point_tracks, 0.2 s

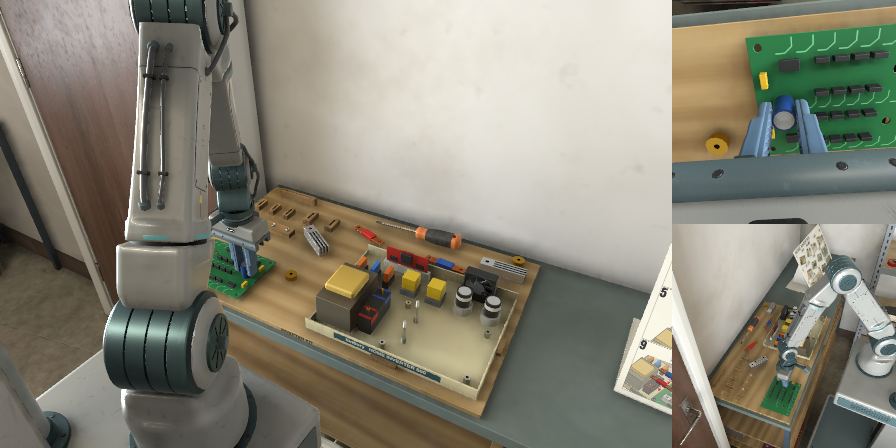R -183 87 1029, 2 82 57, -86 -27 43, 21. Base. Camera 702, -2 -82 -57
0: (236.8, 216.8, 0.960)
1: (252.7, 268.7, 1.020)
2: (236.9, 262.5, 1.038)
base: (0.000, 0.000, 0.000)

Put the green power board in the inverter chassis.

0: (236.6, 212.7, 0.956)
1: (248.5, 263.5, 1.020)
2: (240.7, 260.5, 1.029)
